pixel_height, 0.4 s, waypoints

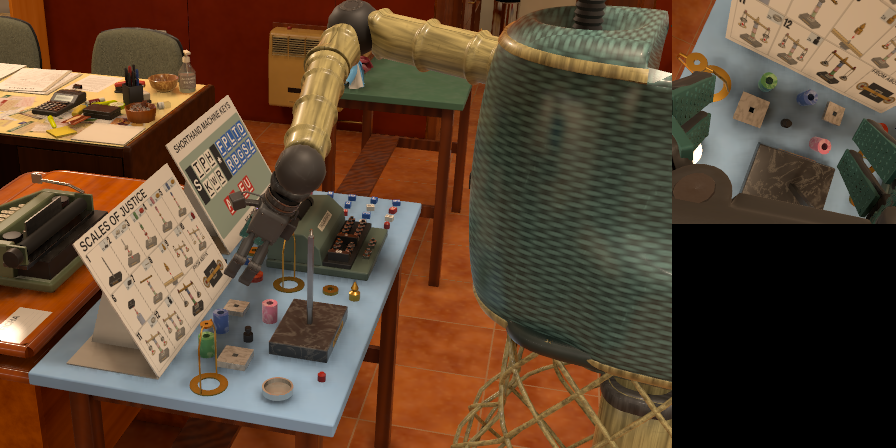R -151 775 1495, -46 87 20, 14 -16 98, 112. Base. Camera 997, 1 42 91, 100 -3 0

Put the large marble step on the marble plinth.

R238259225485508521501 B500500500
